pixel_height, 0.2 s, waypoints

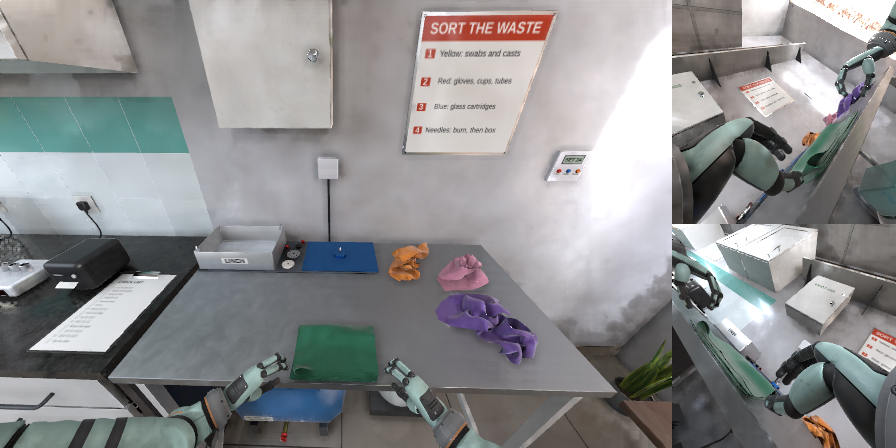R 128 557 268, -43 62 66, -34 -78 52, 25, tips 12 21 104, 18 58 105, 3 58 105. L -130 558 279, 57 62 53, -46 78 -43, 26, tips 12 -20 104, 18 -58 105, 3 -59 105. Base. Head 2 27. Camera 599, 0 50 87, 100 0 0

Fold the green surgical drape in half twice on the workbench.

R381361052501500500500t500500500i500500500m500500500 L289361051500500500501t500500500i500500500m500500500
